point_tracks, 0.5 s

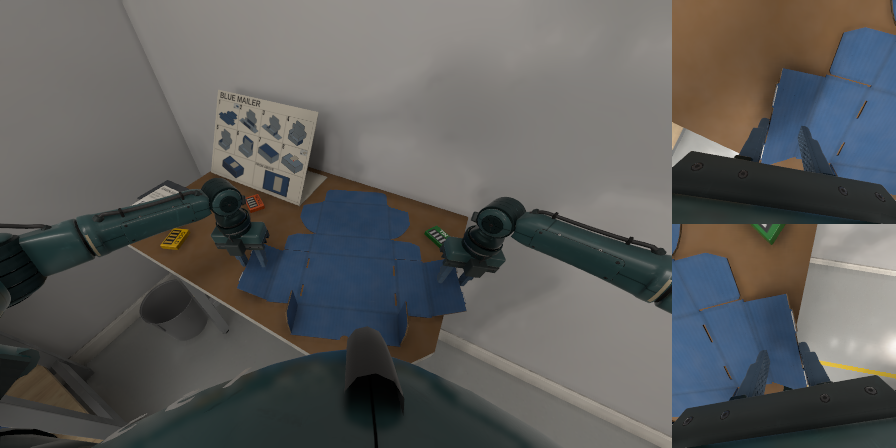R 279 131 605, -9 69 72, 99 14 -1, 42. L -209 94 640, 7 71 70, 99 1 -12, 41. Base. Camera 574, 0 -70 -71
0: (475.7, 246.6, 0.519)
1: (438.3, 275.7, 0.605)
2: (463.8, 279.5, 0.605)
10: (236.4, 227.3, 0.556)
11: (264.5, 260.5, 0.637)
12: (241.4, 259.7, 0.644)
base: (0.000, 0.000, 0.000)

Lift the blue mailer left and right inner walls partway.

0: (460.4, 235.1, 0.499)
1: (423.4, 266.7, 0.585)
2: (449.1, 270.7, 0.585)
10: (251.7, 218.4, 0.531)
11: (279.3, 254.0, 0.611)
12: (255.7, 253.5, 0.619)
